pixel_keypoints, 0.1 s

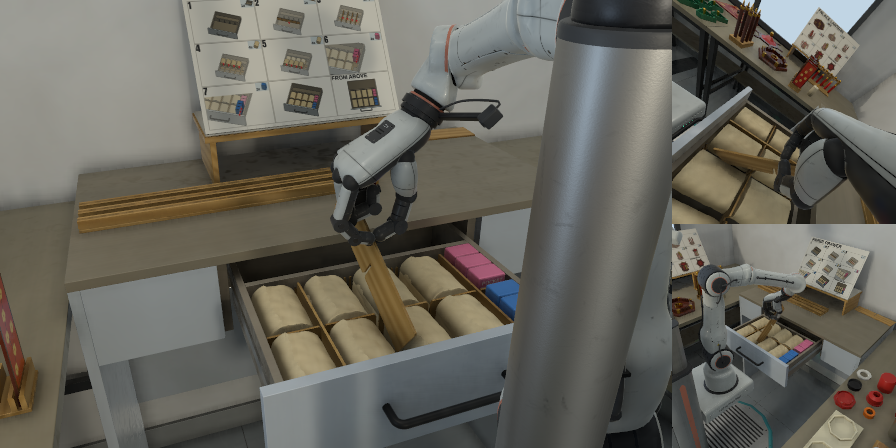R 57 28 847, 2 90 44, -94 16 -29, 0, tips 25 59 154, 27 78 156, 9 64 90, -14 60 80, -31 59 73. Base. Camera 583, -1 -90 -44

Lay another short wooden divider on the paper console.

R538389486543504487531507487t501507496i501492496m500500500r500500500l501500501 B500500500
